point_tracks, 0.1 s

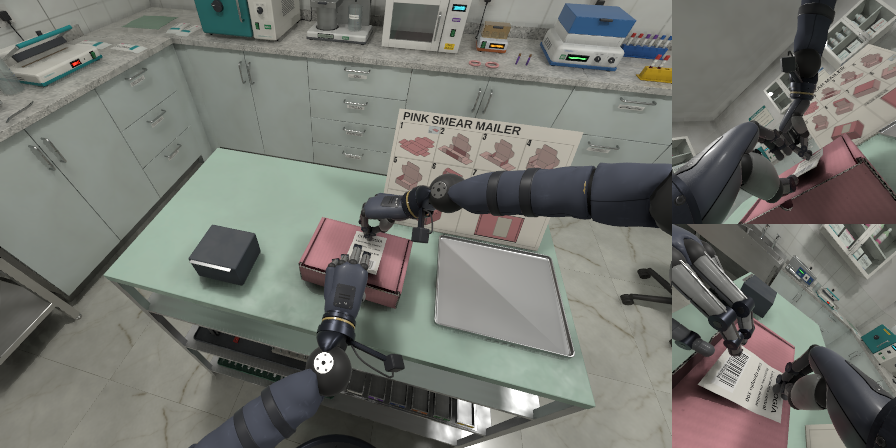R 82 26 722, -14 60 79, -90 -41 15, 0, tips 15 55 119, 22 44 122, 5 42 120, -10 43 56, -22 42 51. L 49 89 635, 16 -22 96, -14 96 24, 28, tips 15 -25 125, 24 -68 126, 6 -68 125, -10 -40 66, -22 -39 59. Base. Head 0 49. Camera 1515, 0 -66 -75
0: (382.4, 201.3, 0.627)
1: (373.0, 235.7, 0.721)
2: (365.3, 232.2, 0.724)
3: (0.015, 0.055, 0.119)
4: (0.022, 0.044, 0.122)
5: (0.005, 0.042, 0.120)
6: (-0.010, 0.043, 0.056)
7: (-0.022, 0.042, 0.051)
10: (352.1, 290.0, 0.520)
11: (356.6, 275.8, 0.641)
12: (360.2, 254.5, 0.629)
13: (0.015, -0.025, 0.125)
14: (0.024, -0.068, 0.126)
15: (0.006, -0.068, 0.125)
16: (-0.010, -0.040, 0.066)
17: (-0.022, -0.039, 0.059)
base: (0.000, 0.000, 0.000)
head: (0.002, 0.854)

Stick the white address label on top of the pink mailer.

0: (383.3, 204.1, 0.633)
1: (374.4, 238.4, 0.725)
2: (366.7, 235.0, 0.729)
3: (0.020, 0.080, 0.102)
4: (0.018, 0.032, 0.116)
5: (0.004, 0.032, 0.114)
6: (-0.010, 0.043, 0.057)
10: (350.2, 289.7, 0.517)
11: (355.1, 275.9, 0.638)
12: (358.8, 254.4, 0.627)
15: (0.006, -0.069, 0.126)
16: (-0.010, -0.040, 0.065)
head: (0.003, 0.852)
